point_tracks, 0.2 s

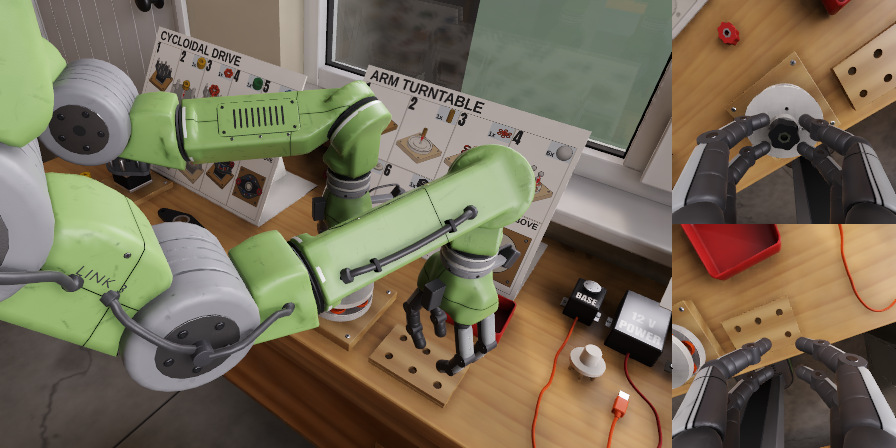R 139 159 643, -4 78 62, 55 54 -64, 26, tips 19 -21 147, 18 21 147, -18 21 146, -18 -21 147. L 9 67 769, -5 79 61, 27 60 -75, 32, tips 18 24 147, 18 -24 146, -18 -24 146, -18 24 146. Base. Camera 1389, 4 -79 -62
0: (459.6, 279.1, 0.568)
1: (429.3, 332.7, 0.657)
2: (453.5, 356.9, 0.628)
3: (0.019, -0.021, 0.147)
4: (0.018, 0.021, 0.147)
5: (-0.018, 0.021, 0.146)
6: (-0.018, -0.021, 0.147)
10: (345.6, 203.6, 0.696)
11: (345.4, 277.2, 0.750)
12: (336.3, 255.1, 0.789)
13: (0.018, 0.024, 0.147)
14: (0.018, -0.024, 0.146)
15: (-0.018, -0.024, 0.146)
16: (-0.018, 0.024, 0.146)
base: (0.000, 0.000, 0.000)

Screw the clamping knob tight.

0: (459.4, 279.0, 0.568)
1: (429.3, 332.7, 0.657)
2: (453.4, 356.9, 0.628)
5: (-0.018, 0.020, 0.146)
6: (-0.018, -0.021, 0.146)
10: (344.7, 203.9, 0.696)
11: (351.0, 275.5, 0.754)
12: (329.9, 257.4, 0.785)
13: (0.019, 0.024, 0.146)
14: (0.018, -0.024, 0.147)
